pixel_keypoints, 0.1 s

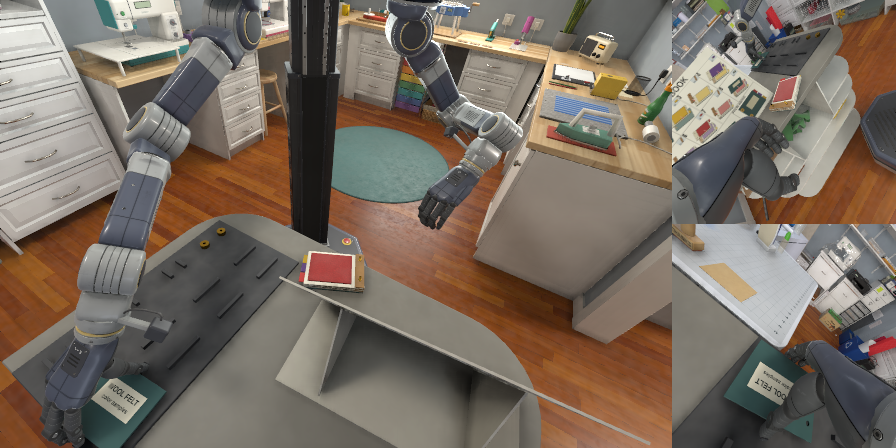R -367 288 494, -7 72 69, -43 60 -67, 96, tips 15 -13 122, 21 106 124, 4 106 125, -13 107 122, -28 104 102. L 245 -21 766, -7 73 68, 83 -34 45, 41, tips 15 -19 124, 21 -75 125, 4 -74 125, -12 -75 121, -28 -76 109. Base. Camera 597, 7 -72 -69

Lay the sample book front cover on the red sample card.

R237719499305714496242815503t500509502i500490502m500494500r500495500l500497502 L610427500602481498588491502t500500500i500500500m500500500l500500501 B500500500
